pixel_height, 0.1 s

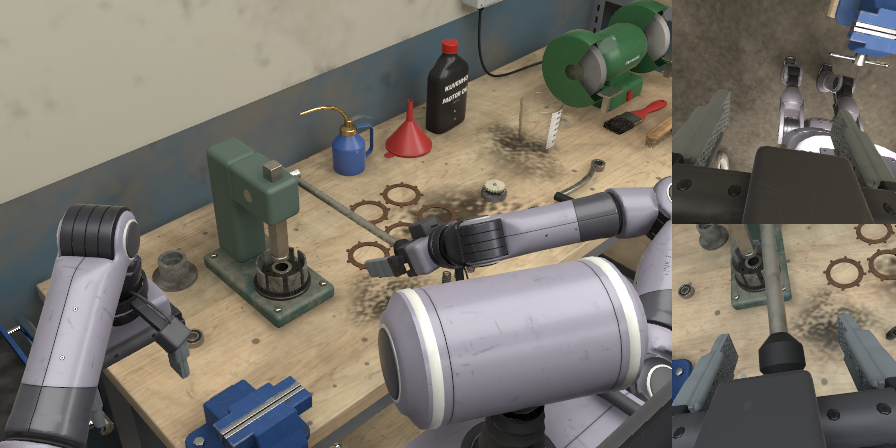R 77 836 1030, -52 60 61, 76 0 65, 94. L -236 674 608, 0 100 0, 76 0 65, 94. Camera 1049, -2 60 80, 100 3 0

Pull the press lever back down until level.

R397252217 L137386375
